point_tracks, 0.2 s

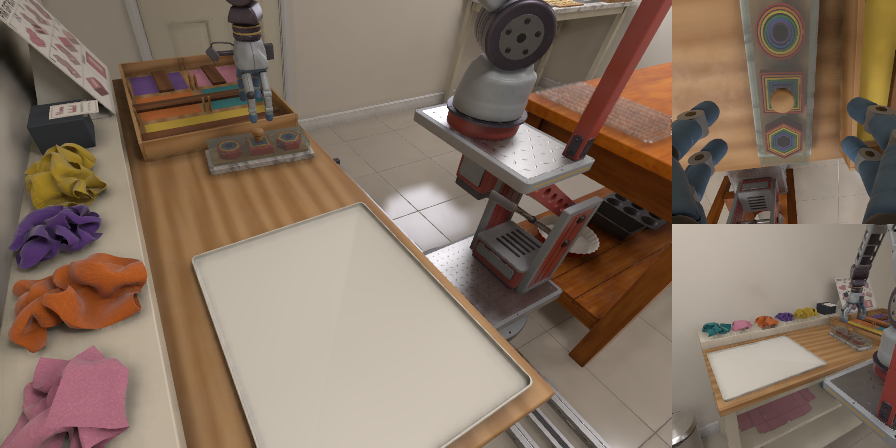R -195 -288 872, -4 74 67, -37 -64 68, 104, tips 19 -60 146, 18 60 147, -18 60 147, -18 -60 147. Base. Camera 1359, 4 -74 -67
0: (248.4, 51.5, 0.792)
1: (260.3, 115.1, 0.830)
2: (249.2, 93.9, 0.914)
3: (0.019, -0.060, 0.146)
4: (0.018, 0.060, 0.147)
5: (-0.018, 0.060, 0.147)
6: (-0.018, -0.060, 0.147)
base: (0.000, 0.000, 0.000)

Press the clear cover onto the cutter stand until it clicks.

done
